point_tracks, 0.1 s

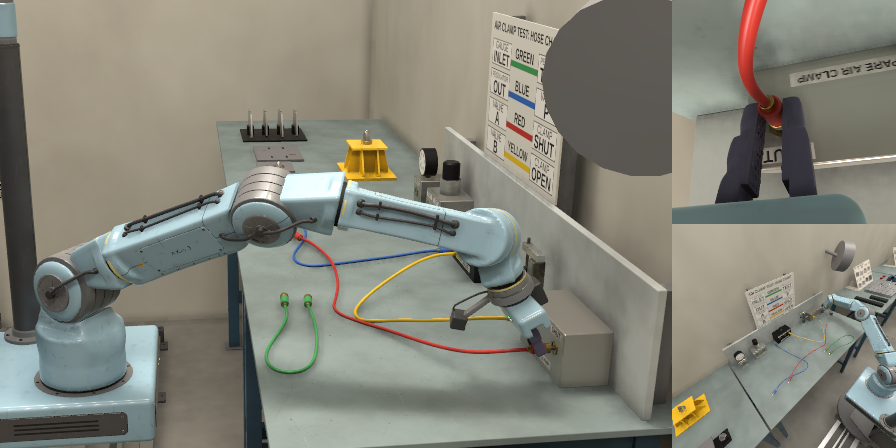R 304 181 1449, 43 84 32, -15 -29 95, 13. Base. Camera 1519, 2 -95 -30
0: (504.5, 277.0, 1.410)
1: (537.6, 346.0, 1.433)
2: (529.9, 337.2, 1.465)
base: (0.000, 0.000, 0.000)

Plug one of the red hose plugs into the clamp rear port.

0: (507.7, 277.0, 1.411)
1: (539.5, 344.0, 1.440)
2: (534.8, 338.7, 1.459)
